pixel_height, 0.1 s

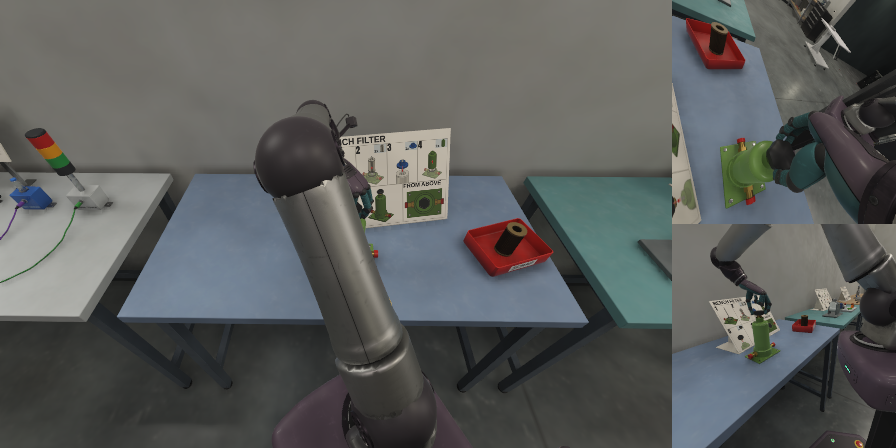R 45 523 546, 0 100 0, 74 0 -67, 41, tips 8 18 124, 27 73 125, 8 75 125, -10 43 56, -22 42 51. Base. Camera 741, 0 73 68, 100 0 0

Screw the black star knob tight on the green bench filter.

R352207219500502501503t499498500i499503500m500503500r500500500l501500501 B500500500
